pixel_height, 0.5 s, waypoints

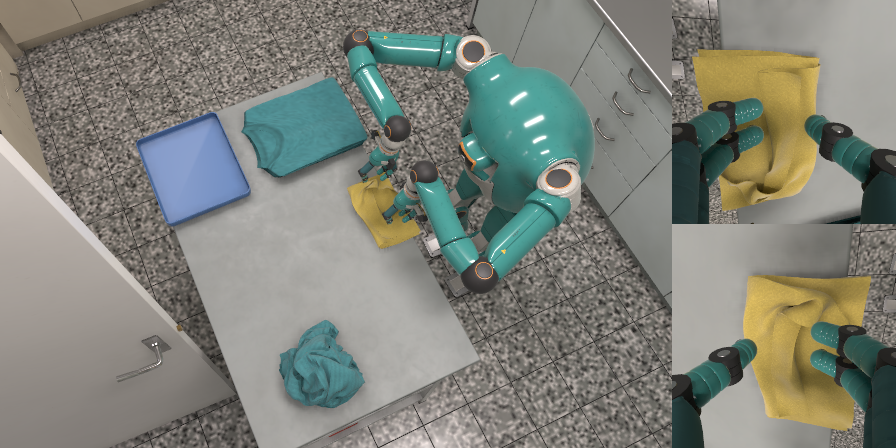R 100 1694 901, -24 97 -11, 88 26 40, 39, tips 0 -29 145, 12 28 147, -12 27 146. L 165 1693 762, -23 97 -10, -88 -25 -41, 30, tips 0 24 145, 12 -23 146, -12 -23 147. Base. Camera 1794, -1 92 40, 100 1 0

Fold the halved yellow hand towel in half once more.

R369185077509500479487t500507500i500493500m500494500 L388222077510500478487t500494500i500506500m500508500 B501500500
